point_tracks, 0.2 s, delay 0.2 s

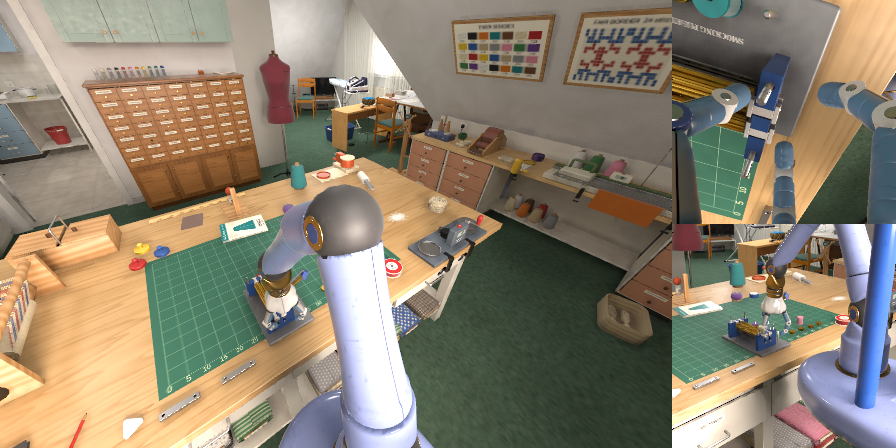R -155 276 748, -4 72 69, 35 66 -67, 60, tips 0 -38 147, 34 19 147, -33 19 146. Camera 750, 0 -80 -60
0: (279.5, 293.1, 0.665)
1: (281.2, 302.3, 0.775)
2: (286.7, 326.3, 0.721)
3: (0.000, -0.038, 0.147)
4: (0.034, 0.019, 0.147)
5: (-0.033, 0.019, 0.146)

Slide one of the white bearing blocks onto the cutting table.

0: (279.5, 293.1, 0.665)
1: (281.6, 303.8, 0.771)
2: (286.3, 324.6, 0.724)
3: (0.000, -0.036, 0.147)
4: (0.027, 0.015, 0.147)
5: (-0.027, 0.016, 0.146)
